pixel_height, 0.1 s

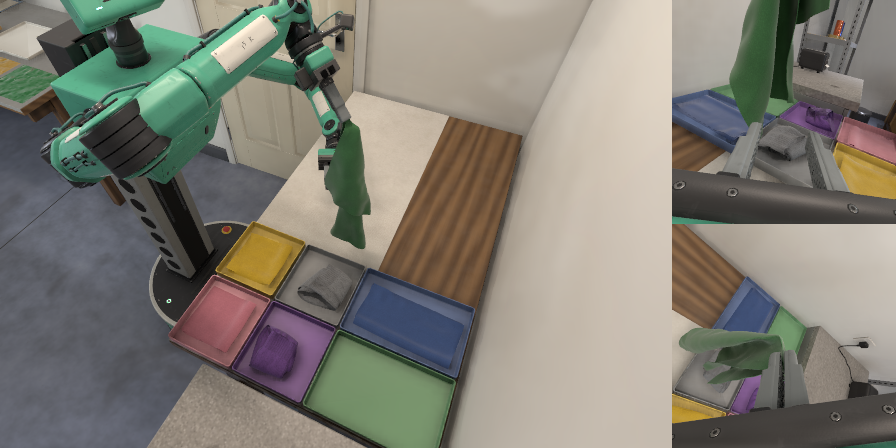R 15 485 650, 50 70 -52, 19 -67 -72, 3. L 4 823 784, 1 8 -100, -100 0 -1, 45. Base. Camera 1013, 0 79 61, 100 0 0

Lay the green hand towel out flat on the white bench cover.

R342114528500500500497 L339193188499512500500 B500500500
